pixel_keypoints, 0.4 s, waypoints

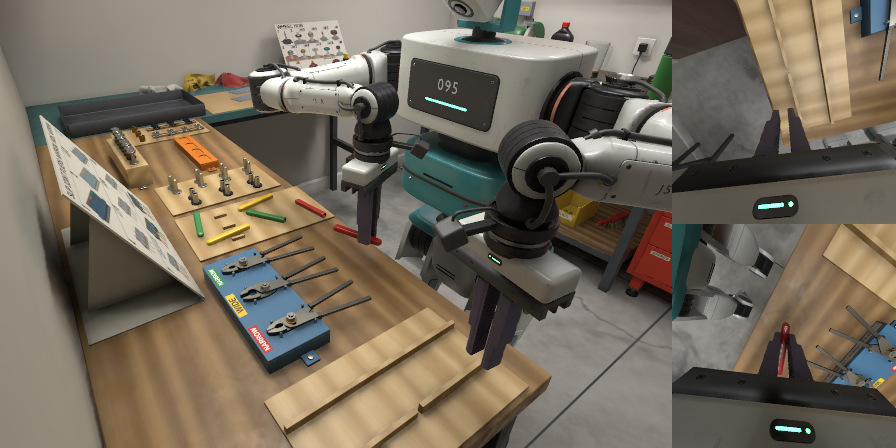R 61 22 811, -1 85 53, -54 44 -72, 14. L 187 160 519, 0 85 53, -47 -47 75, 15. Base. Camera 521, 1 -85 -53

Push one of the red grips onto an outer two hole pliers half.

R551446461546525459547535468 L667576501636673501656702501 B500500500
